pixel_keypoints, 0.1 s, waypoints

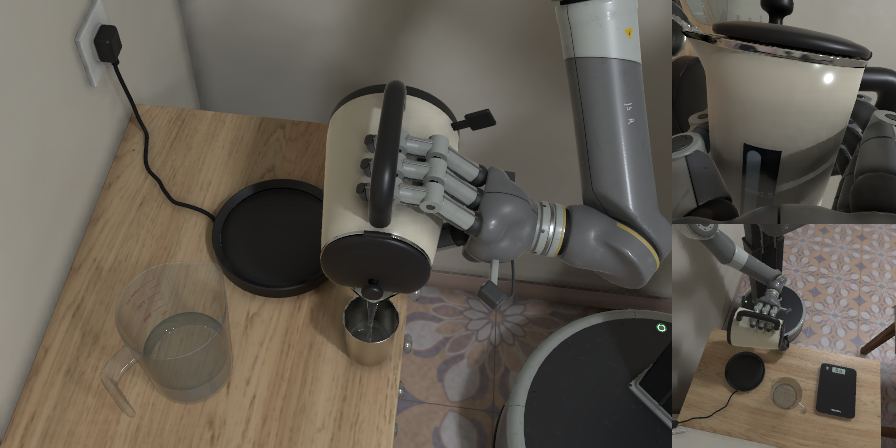R 46 -26 877, -99 -17 4, 5 -49 -87, 127, tips 0 -87 173, 30 62 178, 0 63 178, -30 64 179. Camera 886, 0 -58 -82

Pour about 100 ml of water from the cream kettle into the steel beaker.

R645489497535506491545414504t500533506i500481500m500483500r500488500
